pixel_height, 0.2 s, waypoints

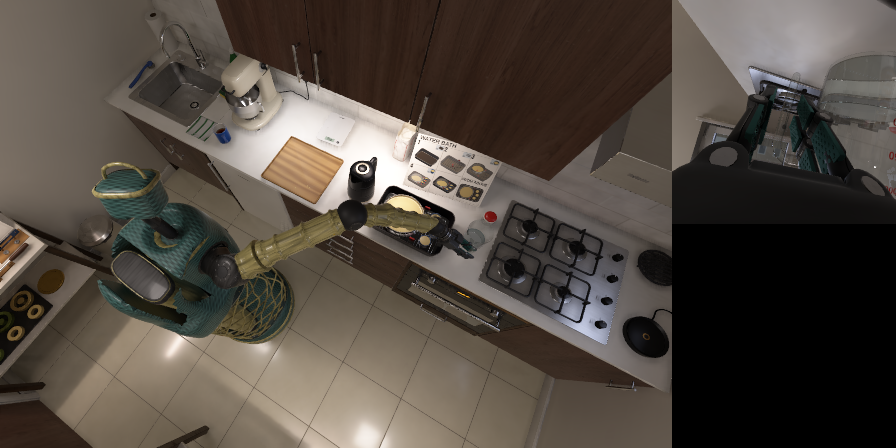R 583 1460 473, 77 50 -40, 46 0 89, 30. Base. Camera 1544, -3 92 40, 100 3 0

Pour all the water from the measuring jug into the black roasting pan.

R469252079500500500500 B500500500
